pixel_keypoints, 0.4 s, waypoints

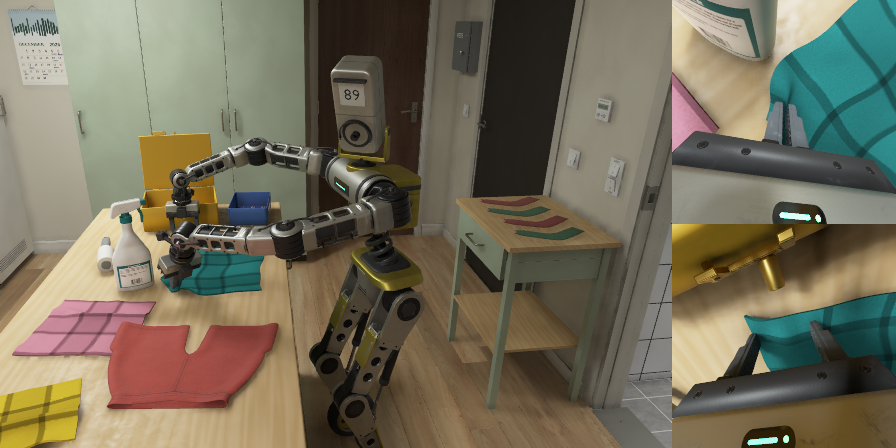R -546 36 1850, -1 93 37, 99 -5 14, 70. L -472 174 1500, -33 69 65, 73 -25 64, 6. Base. Camera 746, 1 -93 -37

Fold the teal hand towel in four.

R346469500339515501361514500 L345549500345584502334591498 B500500500
